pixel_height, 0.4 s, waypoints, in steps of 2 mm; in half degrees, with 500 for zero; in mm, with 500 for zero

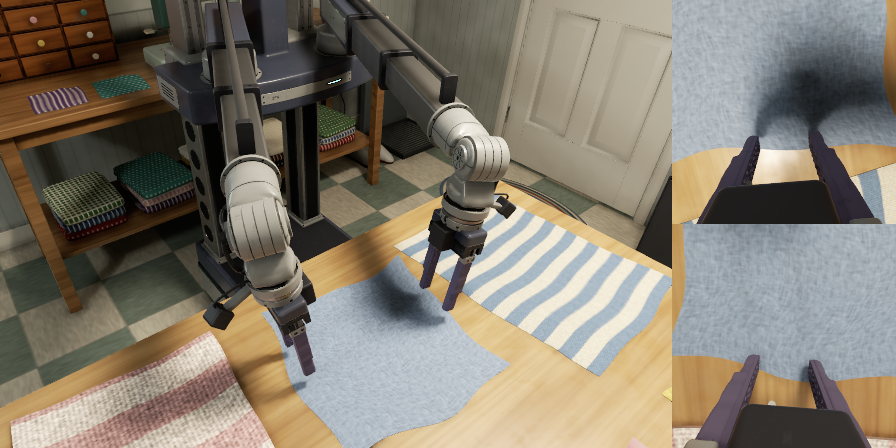R -50 580 475, 14 99 8, 50 0 -87, 48. L 168 580 599, -14 99 -8, -50 0 87, 48. Camera 1417, 0 60 80, 100 -1 0

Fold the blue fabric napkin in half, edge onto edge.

R299351418500499501500 L436290419500499501500
